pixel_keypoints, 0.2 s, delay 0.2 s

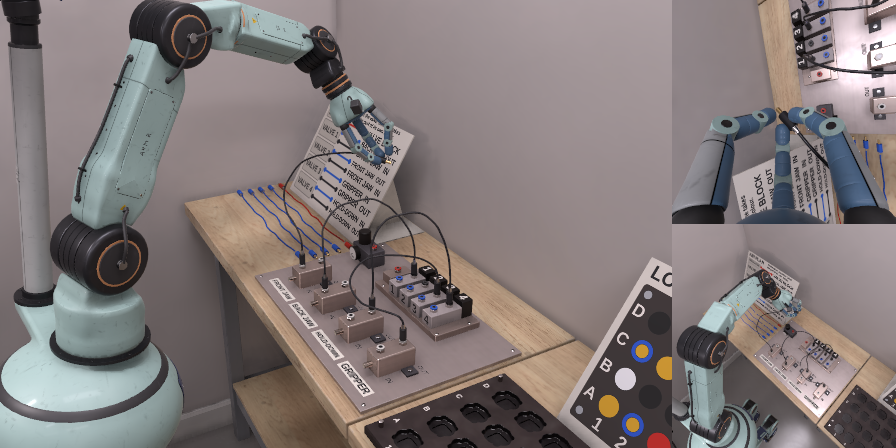R 92 -147 1387, 55 81 20, -78 40 48, 14, tips 0 -19 147, 14 6 149, -9 3 146. Camera 755, -2 -90 -44

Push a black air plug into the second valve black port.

R526320487556395483548401481t500500500i495499498m505500498
